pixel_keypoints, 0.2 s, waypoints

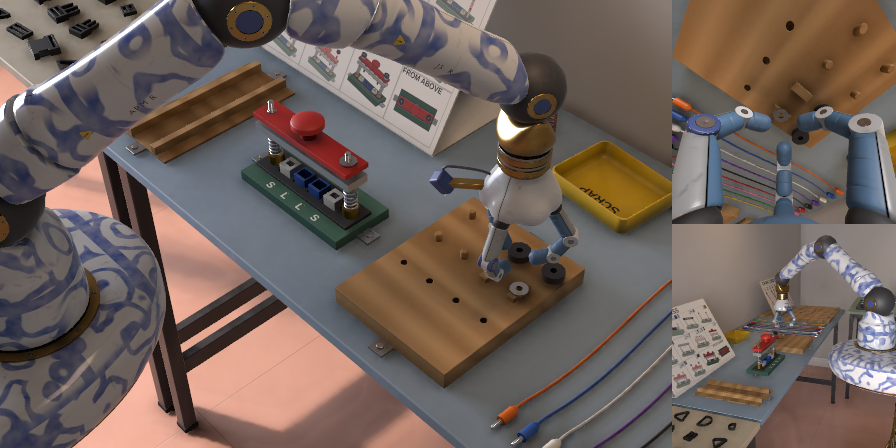R 214 44 1288, 4 74 67, 63 -54 56, 33, tips 0 -24 132, 21 12 132, -21 12 133. Base. Camera 988, -5 -74 -67

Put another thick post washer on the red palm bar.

R689459505670589505694552504t500500500i500500500m501499500 B500500500
